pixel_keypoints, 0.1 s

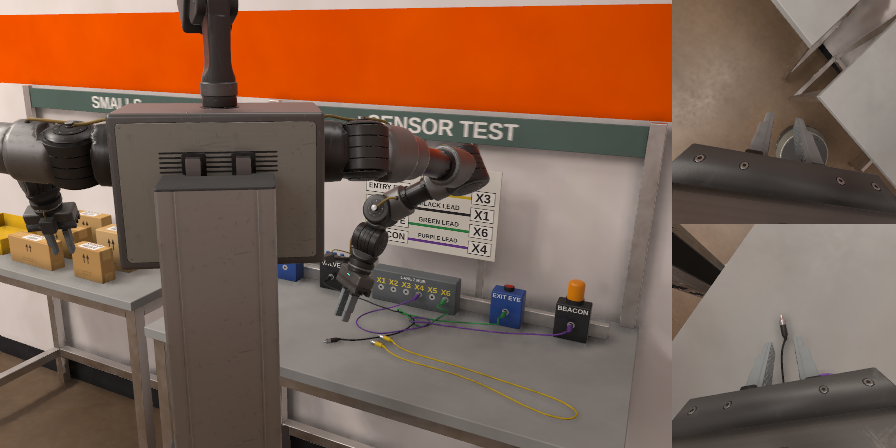R 17 233 1586, -33 93 13, -41 -27 87, 28. L -669 60 1506, 1 80 60, 99 -9 9, 28. Base. Camera 760, 1 -96 -29

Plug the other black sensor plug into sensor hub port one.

R520575501508644501501632501 L214476500 B500500500
